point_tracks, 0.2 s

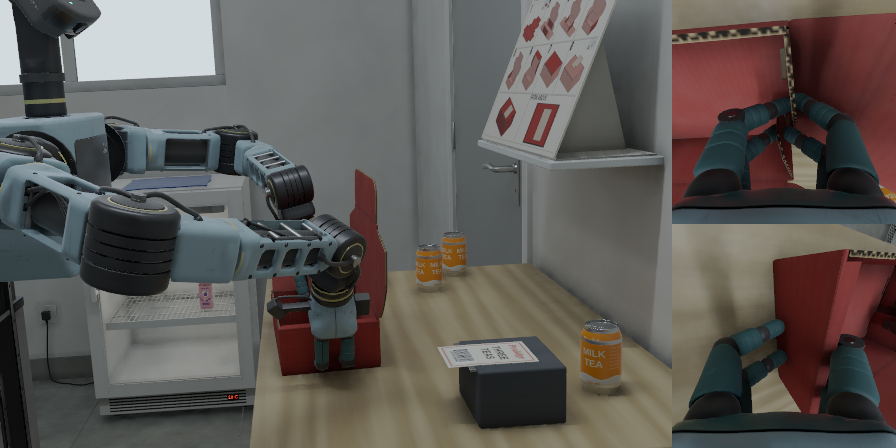R -7 200 1174, -2 78 63, -14 -63 77, 7, tips 19 -7 126, 19 16 129, -19 16 129, -19 -4 125. L -31 148 1392, 22 96 20, -5 -19 98, 0, tips 19 16 133, 19 2 123, -19 -9 127, -19 5 124. Base. Camera 433, -5 -98 -18
0: (331.2, 299.4, 1.098)
1: (331.3, 363.4, 1.164)
2: (328.9, 349.9, 1.184)
3: (0.019, -0.007, 0.126)
4: (0.019, 0.016, 0.129)
5: (-0.019, 0.016, 0.129)
6: (-0.019, -0.004, 0.125)
10: (302.4, 242.0, 1.368)
11: (317.5, 304.7, 1.402)
12: (317.8, 308.0, 1.382)
13: (0.019, 0.016, 0.133)
14: (0.019, 0.002, 0.123)
15: (-0.019, -0.009, 0.127)
16: (-0.019, 0.005, 0.124)
base: (0.000, 0.000, 0.000)

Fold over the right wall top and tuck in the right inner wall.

0: (332.6, 309.9, 1.098)
1: (331.5, 371.8, 1.166)
2: (329.7, 361.5, 1.182)
3: (0.019, -0.008, 0.127)
4: (0.019, 0.003, 0.124)
5: (-0.019, 0.003, 0.124)
6: (-0.019, -0.002, 0.125)
10: (302.6, 242.3, 1.369)
11: (317.9, 304.9, 1.402)
12: (318.2, 308.3, 1.382)
13: (0.018, 0.009, 0.131)
14: (0.019, 0.014, 0.115)
15: (-0.019, 0.008, 0.117)
16: (-0.019, -0.010, 0.116)
